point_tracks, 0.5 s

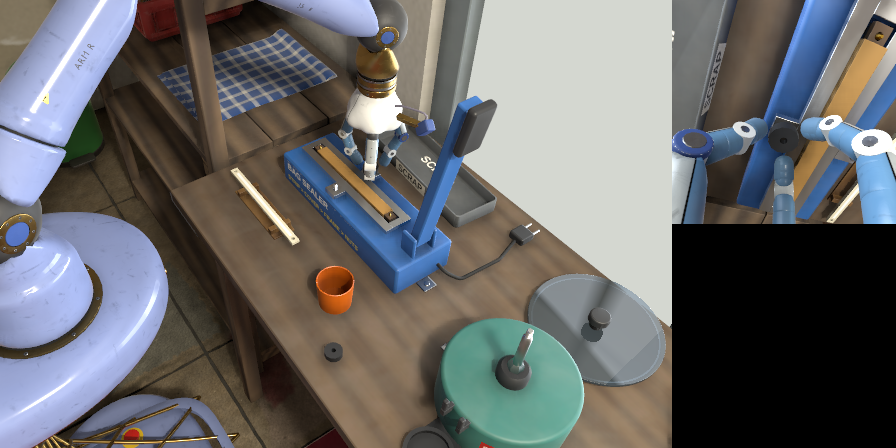R 58 -102 1018, -1 68 73, -91 30 -29, 34, tips 0 -25 146, 22 13 146, -22 12 146. Base. Camera 1562, 0 -69 -73
0: (374.1, 102.6, 0.930)
1: (383.9, 157.6, 1.026)
2: (355.3, 166.2, 1.010)
3: (0.000, -0.025, 0.146)
4: (0.022, 0.013, 0.146)
5: (-0.022, 0.012, 0.146)
base: (0.000, 0.000, 0.000)

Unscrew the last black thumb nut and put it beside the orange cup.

0: (373.9, 104.9, 0.932)
1: (379.7, 161.1, 1.025)
2: (359.3, 166.5, 1.015)
3: (0.000, -0.014, 0.146)
4: (0.013, 0.008, 0.146)
5: (-0.013, 0.007, 0.146)
